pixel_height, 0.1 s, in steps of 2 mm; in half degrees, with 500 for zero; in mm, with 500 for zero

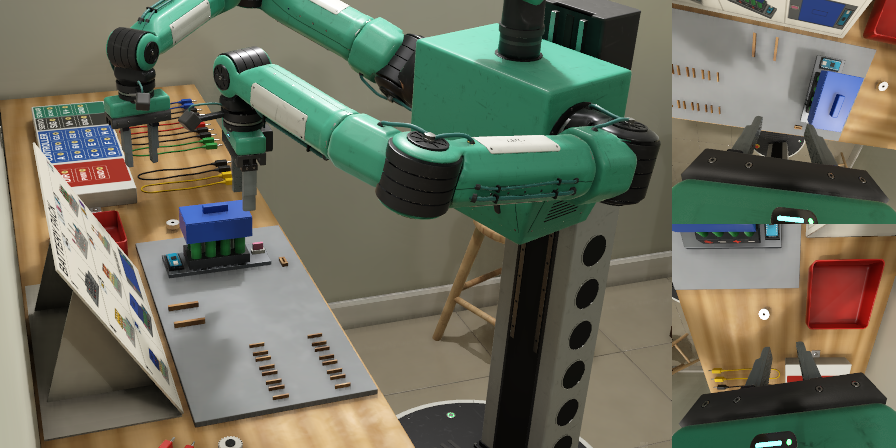R -338 775 1727, 1 100 0, -88 1 -47, 36. L -128 728 1490, -1 100 0, -31 0 95, 62. Camera 1767, 1 46 89, 100 -3 0

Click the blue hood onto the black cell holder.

R140156496 L256199523500500499504
